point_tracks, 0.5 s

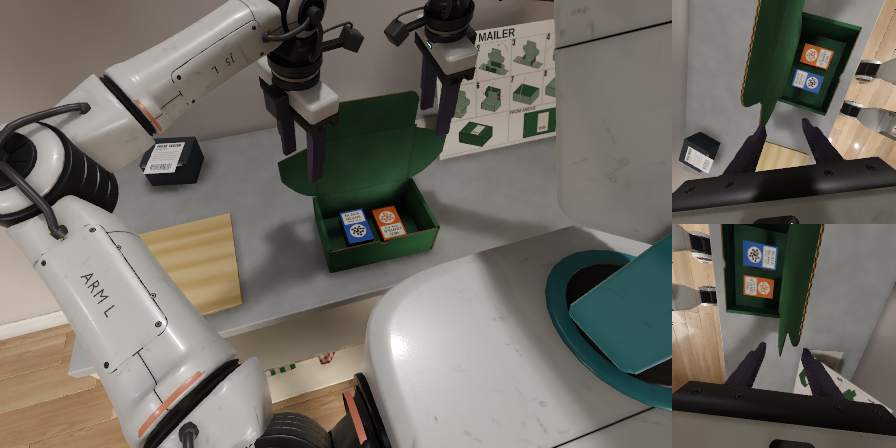R 191 -211 646, 15 49 86, -24 -82 51, 66. L -60 -112 585, -4 51 86, 63 68 -37, 66. Base. Camera 624, -3 -62 -78
0: (441.1, 57.8, 0.543)
1: (442.5, 129.5, 0.624)
2: (425.2, 100.4, 0.668)
10: (297.2, 103.4, 0.482)
11: (316.0, 174.7, 0.569)
12: (286.9, 144.8, 0.601)
base: (0.000, 0.000, 0.000)

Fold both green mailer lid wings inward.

0: (441.3, 57.8, 0.544)
1: (442.6, 129.5, 0.624)
2: (425.4, 100.4, 0.669)
10: (297.7, 79.4, 0.513)
11: (298.4, 155.7, 0.589)
12: (289.9, 123.1, 0.633)
